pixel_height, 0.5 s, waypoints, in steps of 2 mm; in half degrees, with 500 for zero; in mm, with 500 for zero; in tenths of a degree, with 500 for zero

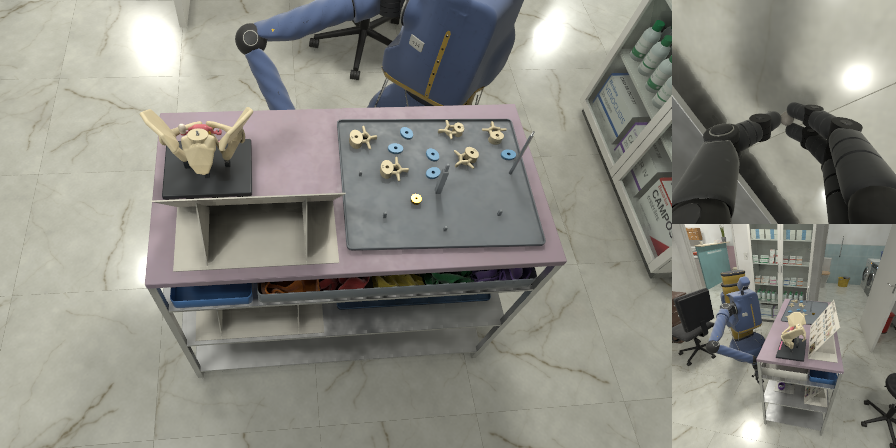R -49 2073 1310, -15 96 -25, 50 29 81, 6, tips 0 -15 177, 15 13 178, -15 13 178. Base. Camera 2159, 5 86 51, 100 -6 0

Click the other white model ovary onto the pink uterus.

R294187108500500500494t500504498i500496499m500497499 B500500500
